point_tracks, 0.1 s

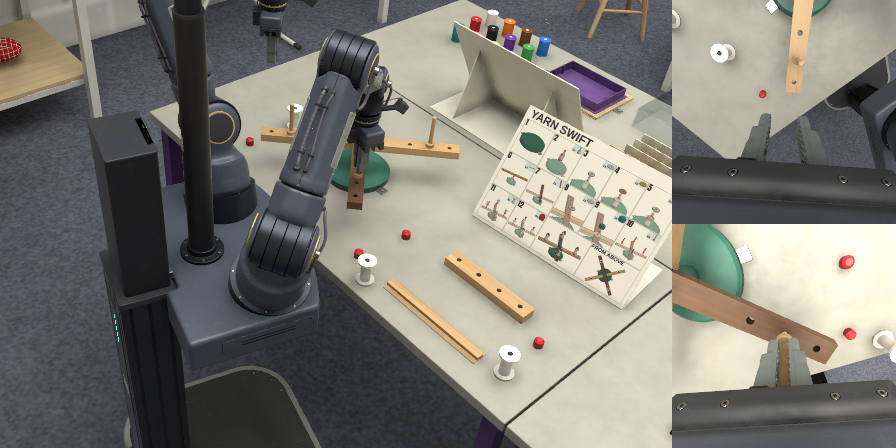R 56 -139 1833, -7 75 66, 43 62 -66, 9. L -151 -403 1880, -7 75 66, -6 66 -75, 28. Base. Camera 1260, 7 -75 -66
0: (363.9, 119.7, 1.754)
1: (356.4, 159.4, 1.843)
2: (362.0, 166.6, 1.824)
10: (272.1, 5.8, 1.801)
11: (270.1, 57.9, 1.862)
12: (272.5, 47.9, 1.898)
base: (0.000, 0.000, 0.000)

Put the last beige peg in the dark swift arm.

0: (363.9, 123.3, 1.759)
1: (357.2, 163.8, 1.845)
2: (361.2, 168.8, 1.832)
